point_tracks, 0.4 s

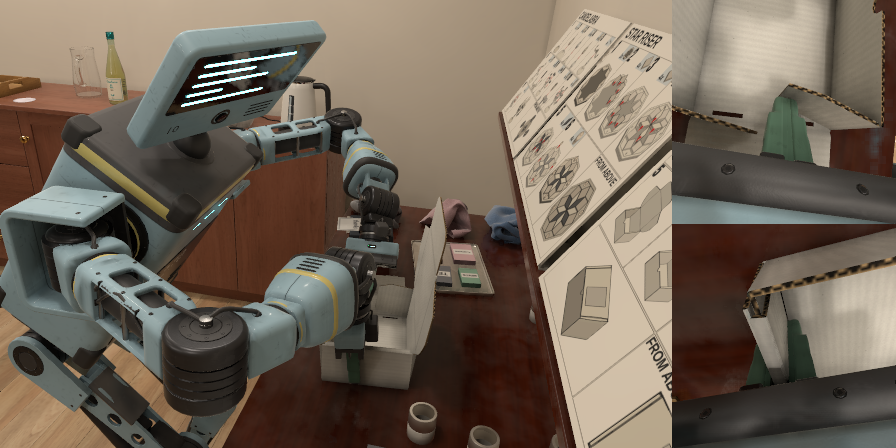R 33 263 948, 7 91 42, 11 -42 90, 9. L 62 156 1123, -15 96 -24, -98 -12 15, 0. Base. Camera 669, 4 -90 -43
0: (350.0, 314.8, 0.898)
1: (353.0, 376.6, 0.935)
2: (354.3, 365.7, 0.961)
10: (372.4, 241.8, 1.152)
11: (360.0, 296.3, 1.124)
12: (369.4, 297.6, 1.121)
base: (0.000, 0.000, 0.000)

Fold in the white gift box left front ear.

0: (350.0, 315.2, 0.899)
1: (353.2, 375.2, 0.940)
2: (354.1, 367.6, 0.958)
10: (369.9, 246.0, 1.130)
11: (353.7, 300.8, 1.104)
12: (363.3, 302.7, 1.099)
